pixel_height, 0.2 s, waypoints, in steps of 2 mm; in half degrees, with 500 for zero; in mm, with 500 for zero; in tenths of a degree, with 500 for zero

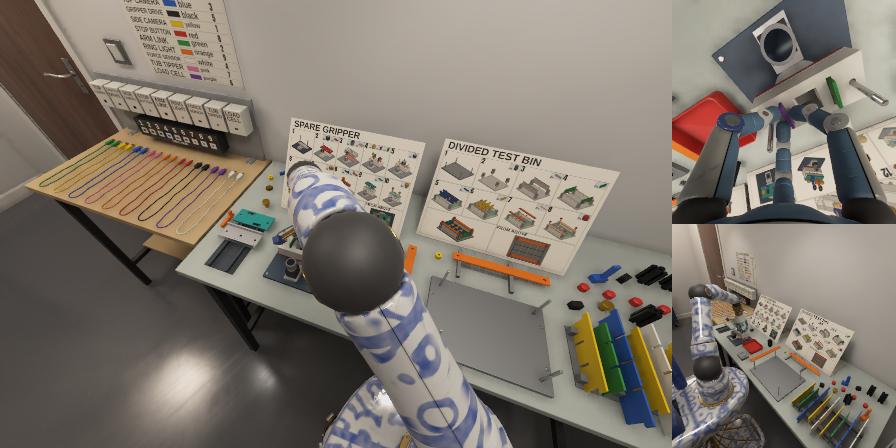R -65 598 451, -1 100 7, -17 -7 98, 11, tips 0 -13 146, 13 9 147, -10 5 144. Base. Camera 1477, 0 75 67, 100 0 0

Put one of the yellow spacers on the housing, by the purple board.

R312246439500500500501t500500500i500500500m500500500
